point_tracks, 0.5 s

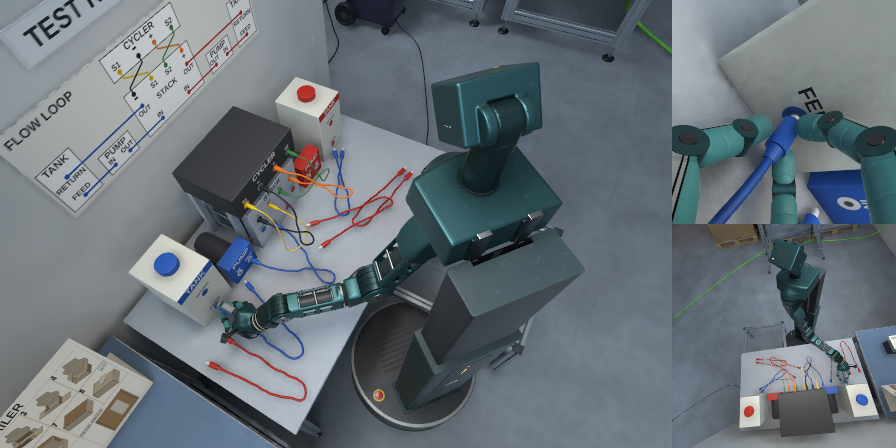R -344 263 1257, -77 -17 61, 22 -97 2, 21, tips 0 -19 152, 17 10 152, -16 9 153. Base. Camera 2055, -6 -50 -86
0: (248.6, 320.3, 1.184)
1: (222.1, 314.8, 1.257)
2: (225.1, 301.6, 1.258)
3: (0.000, -0.019, 0.152)
4: (0.017, 0.010, 0.152)
5: (-0.016, 0.009, 0.153)
base: (0.000, 0.000, 0.000)

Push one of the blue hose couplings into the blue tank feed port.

0: (248.5, 320.3, 1.184)
1: (222.8, 311.3, 1.257)
2: (224.3, 305.0, 1.257)
3: (0.000, -0.005, 0.147)
4: (0.001, 0.000, 0.144)
5: (0.000, 0.000, 0.144)
